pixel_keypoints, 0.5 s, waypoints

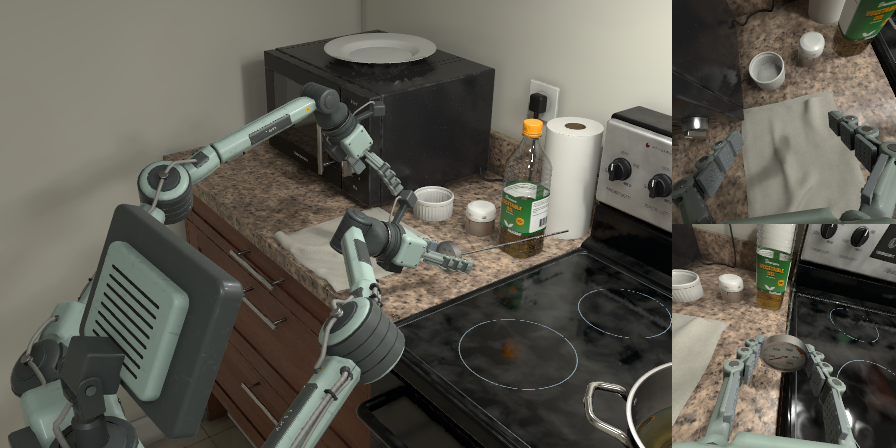R 209 60 1457, 76 19 63, 53 39 -75, 57. L 88 -88 1633, 48 58 65, 55 38 -74, 116. Camera 804, -2 -89 -46

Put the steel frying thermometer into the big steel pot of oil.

R584517417620524421647549423 L514377500
